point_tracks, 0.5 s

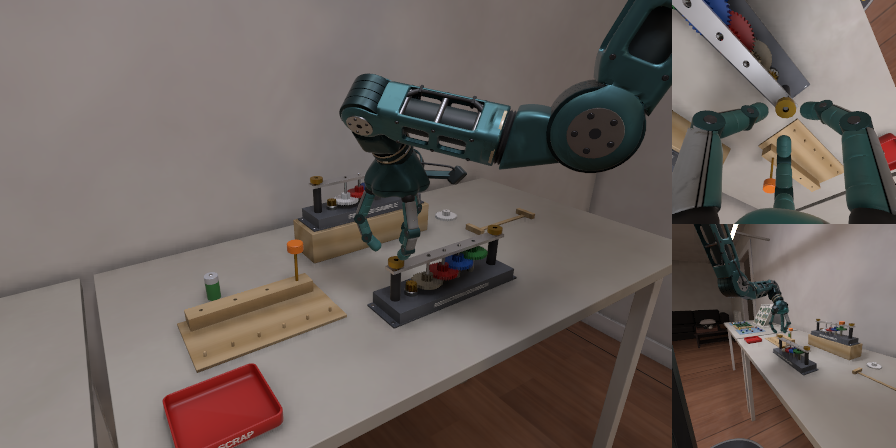R 97 32 731, 3 92 40, -65 32 -69, 42, tips 0 -29 152, 25 15 153, -26 15 153. Base. Camera 1257, -3 -92 -40
0: (395.6, 172.2, 0.683)
1: (404.0, 235.7, 0.753)
2: (382.8, 248.8, 0.710)
3: (0.000, -0.029, 0.152)
4: (0.025, 0.015, 0.153)
5: (-0.026, 0.015, 0.153)
base: (0.000, 0.000, 0.000)

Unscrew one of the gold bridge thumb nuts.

0: (399.0, 174.2, 0.682)
1: (408.2, 237.8, 0.750)
2: (385.7, 250.8, 0.709)
4: (0.026, 0.015, 0.153)
5: (-0.025, 0.015, 0.153)
base: (0.000, 0.000, 0.001)
